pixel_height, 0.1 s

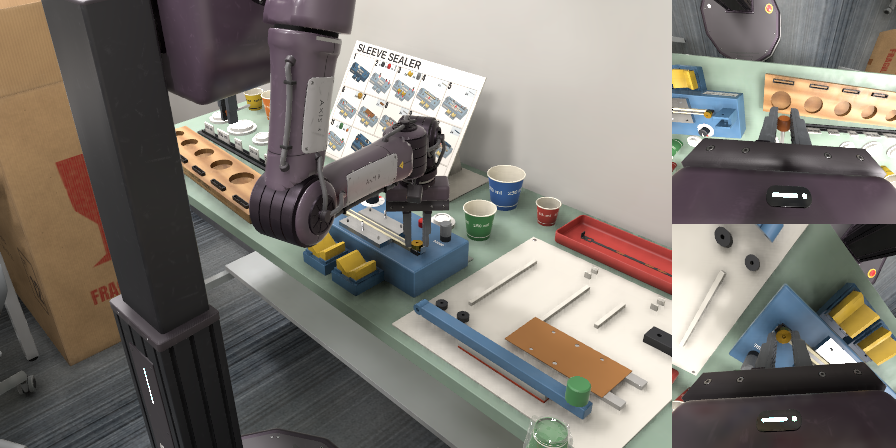R 111 697 1072, 0 100 0, -100 0 6, 21. L -256 547 1350, 0 100 -1, -64 0 77, 17. Base. Camera 779, -3 52 85, 100 6 0

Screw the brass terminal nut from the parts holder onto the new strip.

R416238083500499500515 L228115233500500500483
